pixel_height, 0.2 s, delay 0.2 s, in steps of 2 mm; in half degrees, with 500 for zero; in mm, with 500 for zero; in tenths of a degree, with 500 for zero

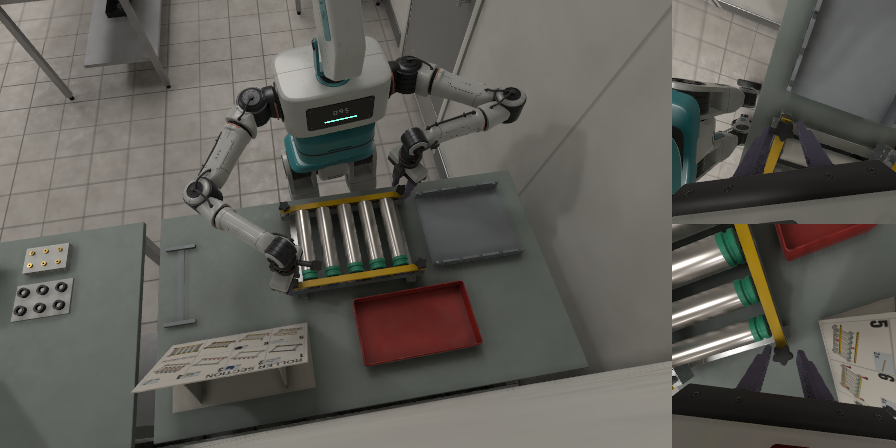R -141 1165 361, 0 100 0, -29 0 -96, 47. L 211 1164 694, 0 100 0, 60 0 -80, 47. Base. Camera 2127, -1 90 43, 100 1 0

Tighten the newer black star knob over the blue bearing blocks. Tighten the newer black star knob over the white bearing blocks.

R292282481500416500500 L401188481500418500500 B500500500
